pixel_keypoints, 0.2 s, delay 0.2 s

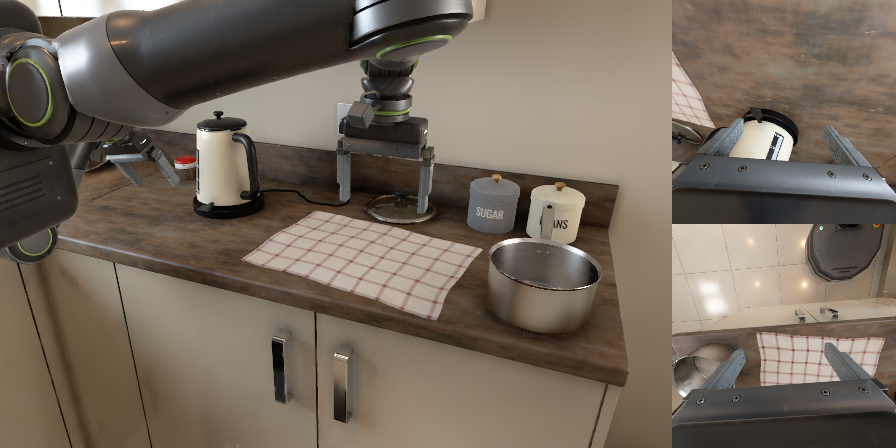R 70 -39 760, 0 90 43, -93 -16 34, 110. L -409 -100 1147, 35 67 65, -87 -3 50, 110. Camera 500, 0 -91 -41

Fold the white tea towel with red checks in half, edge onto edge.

R568347514608466532525450524 L286371500
